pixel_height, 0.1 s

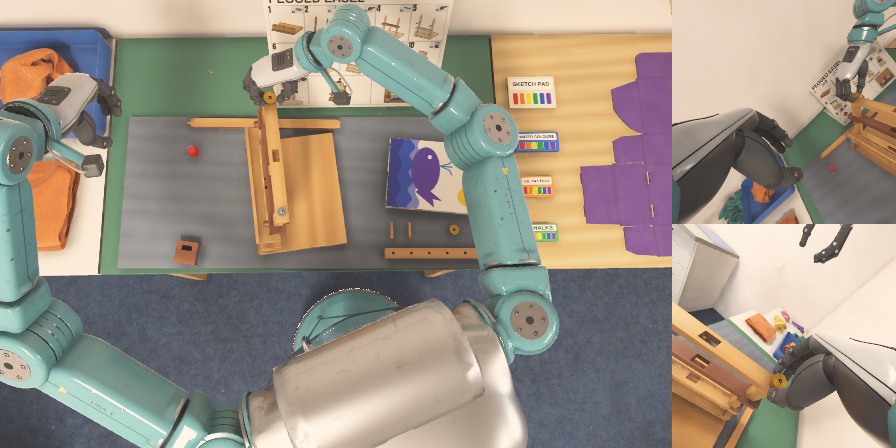R -122 821 392, -20 98 -3, -98 -20 -4, 20, tips 15 28 125, 24 63 126, 6 63 126. L -336 645 264, 0 100 0, -5 0 -100, 33, tips 15 -23 125, 24 -70 125, 7 -71 126. Base. Camera 1154, 0 98 18, 100 0 0

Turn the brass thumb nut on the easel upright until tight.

R269097333490547499482t502521494i498492497m500492496 L106124508500500500501t500499500i500499500m500500500 B500500500
